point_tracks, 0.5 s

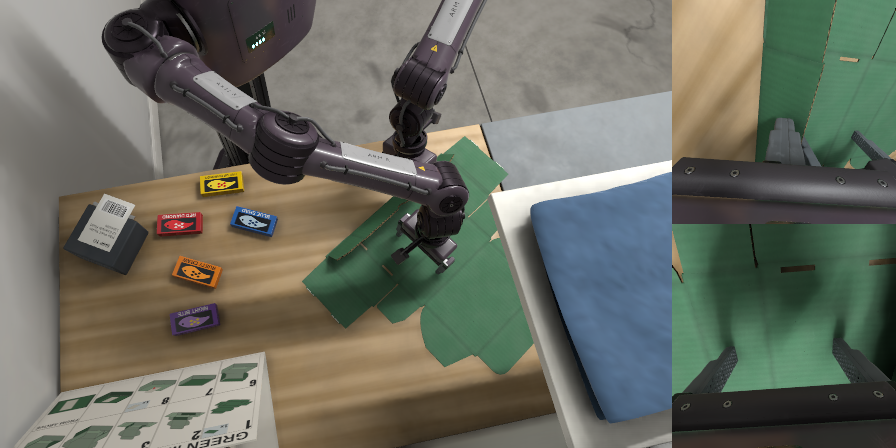R 189 59 1081, 0 33 94, -69 -68 24, 110. L 161 -82 1084, 8 62 78, 70 52 -49, 0. Base. Camera 1054, 1 -33 -94
0: (429.6, 232.7, 0.968)
1: (440.9, 269.7, 1.066)
2: (398.6, 229.5, 1.096)
10: (408.4, 147.3, 0.990)
11: (409.9, 188.9, 1.079)
12: (403.0, 184.6, 1.089)
base: (0.000, 0.000, 0.000)

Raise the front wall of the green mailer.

0: (428.3, 233.2, 0.976)
1: (440.1, 270.2, 1.073)
2: (397.8, 230.3, 1.104)
10: (423.6, 144.9, 0.997)
11: (415.9, 186.1, 1.088)
12: (409.0, 181.3, 1.096)
